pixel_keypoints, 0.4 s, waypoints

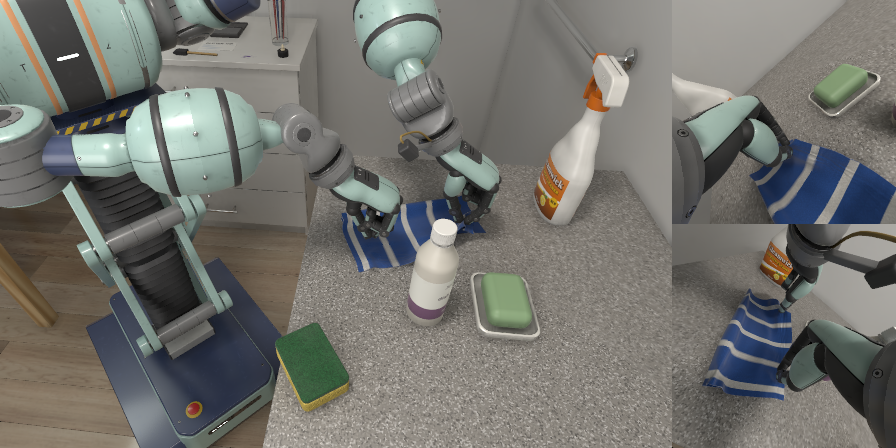R 57 13 674, 1 72 69, 100 3 -5, 0, tips 14 41 123, 17 51 123, 7 45 63, -10 43 56. L 211 -11 704, 0 72 70, -97 -17 18, 0, tips 16 -41 123, 16 -55 124, 7 -45 62, -10 -43 56. Camera 531, 0 -72 -70

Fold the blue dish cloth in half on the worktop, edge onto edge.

R538405497527497497540498497t501503501i500498501m500499511r500498510 L642385498619475498632478499t501488496i502512495m500500500r500501500
